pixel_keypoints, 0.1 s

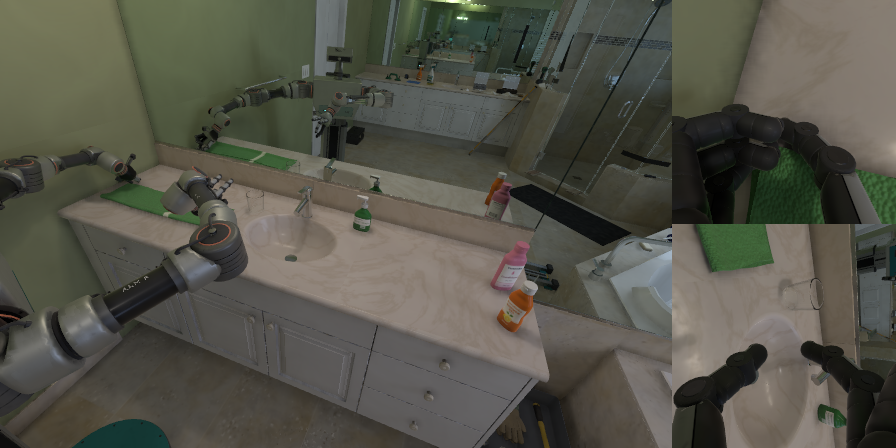R -437 -68 1101, 7 1 100, 36 -93 -1, 29, tips 0 -24 145, 23 102 130, 0 22 147, -23 103 129. L -1029 -231 1544, -19 15 97, 89 45 10, 0, tips 0 0 145, 23 -11 108, 0 -11 108, -23 -11 146. Base. Camera 795, 7 -82 -57

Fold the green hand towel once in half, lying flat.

R363467500379478500382464500t500500500i500501499m500500500r500499501 L288420501t500500499i500500501m500500500r500500500 B500500500
